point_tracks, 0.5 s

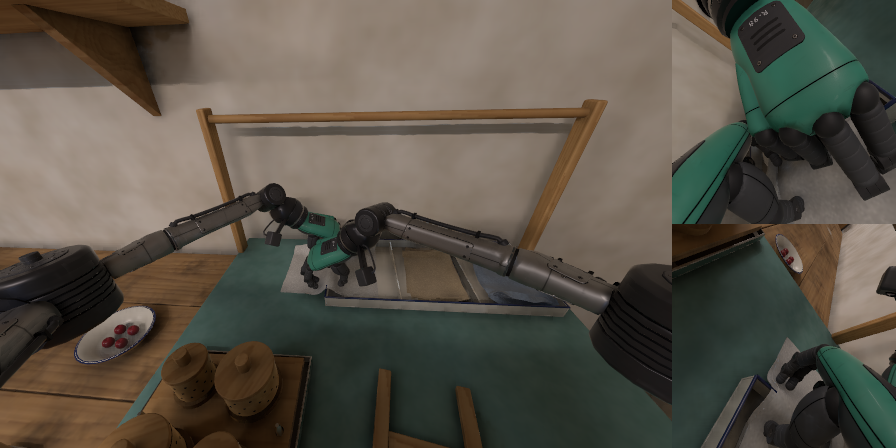R -19 135 560, 8 69 72, -99 -1 11, 44, tips 15 17 124, 24 76 125, 7 76 125, -10 41 66, -21 39 60. L -12 82 631, 15 72 68, -99 12 10, 44, tips 15 -17 124, 24 -76 125, 6 -76 125, -10 -40 66, -22 -39 59. Base. Head 13 24. Camera 428, -3 -86 -52
0: (320.7, 249.6, 0.474)
1: (340.6, 281.3, 0.556)
2: (313.4, 280.4, 0.564)
3: (0.015, 0.017, 0.124)
4: (0.024, 0.076, 0.125)
5: (0.007, 0.076, 0.125)
6: (-0.010, 0.041, 0.066)
7: (-0.021, 0.039, 0.060)
10: (321.7, 221.1, 0.550)
11: (318.4, 255.4, 0.634)
12: (342.3, 252.8, 0.628)
13: (0.015, -0.017, 0.124)
14: (0.024, -0.076, 0.125)
15: (0.006, -0.076, 0.125)
16: (-0.010, -0.040, 0.066)
17: (-0.022, -0.039, 0.059)
base: (0.000, 0.000, 0.000)
head: (0.219, 0.419)

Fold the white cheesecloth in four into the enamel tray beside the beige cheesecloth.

0: (320.8, 252.0, 0.477)
1: (340.4, 283.2, 0.560)
2: (313.5, 282.3, 0.567)
10: (321.8, 223.2, 0.555)
11: (318.6, 257.0, 0.639)
12: (342.2, 254.4, 0.633)
